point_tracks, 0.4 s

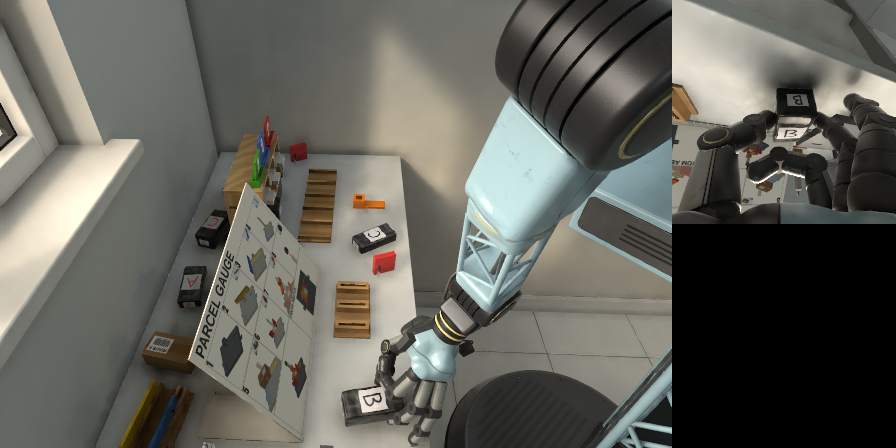R 96 308 846, -49 73 47, 25 64 -73, 48, tips 0 -23 174, 30 87 178, 0 48 181, -30 -25 119. Base. Camera 840, 0 -74 -67
0: (424.6, 350.3, 0.789)
1: (380.8, 372.8, 0.870)
2: (392.8, 405.8, 0.821)
3: (0.000, -0.023, 0.174)
4: (0.030, 0.087, 0.178)
5: (0.000, 0.048, 0.181)
6: (-0.030, -0.025, 0.119)
base: (0.000, 0.000, 0.000)

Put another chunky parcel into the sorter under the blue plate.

0: (425.2, 349.8, 0.787)
1: (382.5, 375.6, 0.863)
2: (391.9, 401.6, 0.825)
3: (0.000, -0.009, 0.168)
4: (0.030, 0.086, 0.178)
5: (0.000, 0.026, 0.179)
